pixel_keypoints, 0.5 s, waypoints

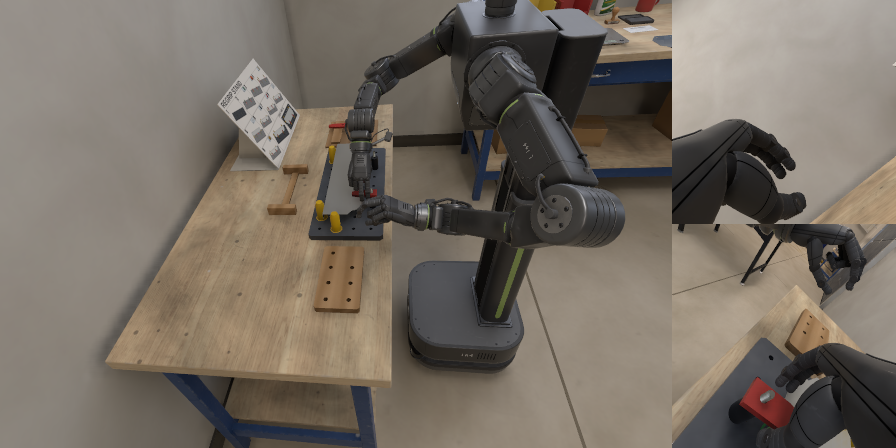R 89 -96 1071, 11 73 68, -14 69 -71, 44, tips 12 12 105, 20 67 106, 5 70 106, -8 34 55, -18 33 50. L 71 -16 873, -80 37 48, 59 63 51, 22, tips 13 -22 104, 20 -57 105, 5 -57 105, -8 -34 55, -18 -33 50. Base. Camera 1593, -11 -73 -68

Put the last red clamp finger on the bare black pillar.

R521363516525409512523425518t500499500i500500500m500496500r500500500l500500500 L573459500532496498524482502t500500500i500501500m500500500r500500500l500500499 B500500500
